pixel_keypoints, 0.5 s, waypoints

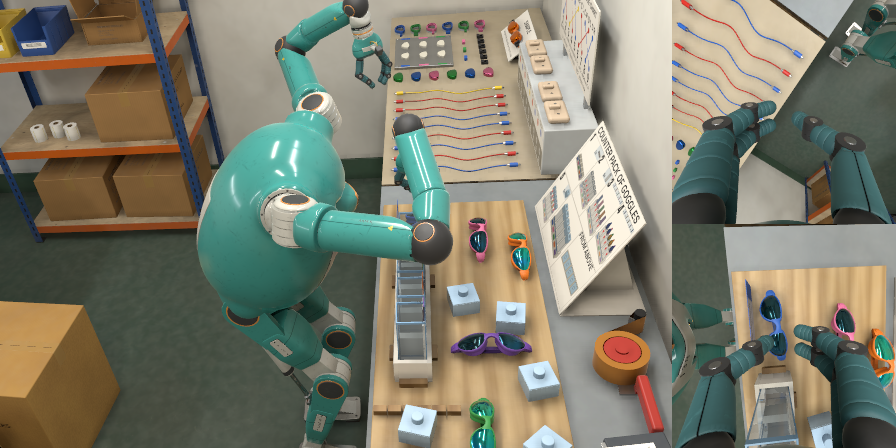R 211 -94 1817, 20 51 84, 98 -8 -19, 22, tips 0 -20 145, 12 19 146, -12 19 147. L 119 -418 2104, 28 77 57, -88 45 -18, 16, tips 0 17 145, 12 -16 146, -12 -16 147. Base. Camera 1220, -11 -79 -60

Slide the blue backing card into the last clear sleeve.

R564376600560442560573441562t500501500i500500500m500500500 L529230500535289500544283500t500500500i500501500m500500500
